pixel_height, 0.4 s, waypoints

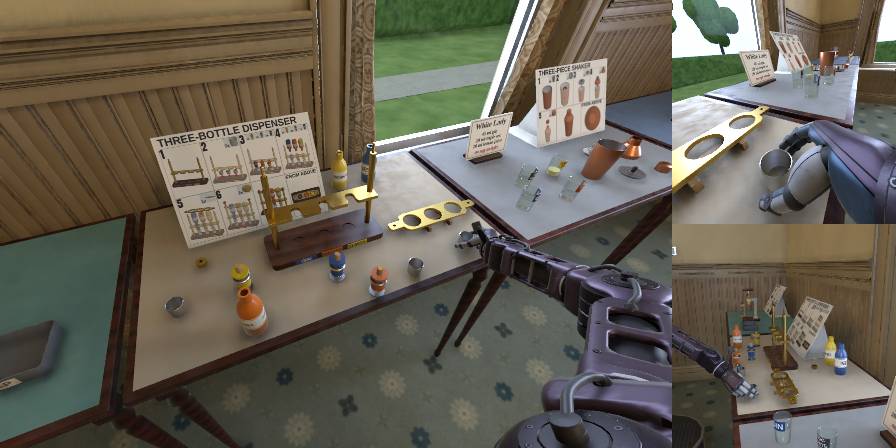R 364 596 570, -40 72 57, 82 0 57, 56, tips 12 5 105, 20 73 105, 5 74 105, -8 34 55, -18 33 50. Base. Head -23 43. Camera 615, 0 68 73, 100 0 0

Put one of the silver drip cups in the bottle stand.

R466239020500500500487t500505500i500491500m500491500l500500500 B500500500
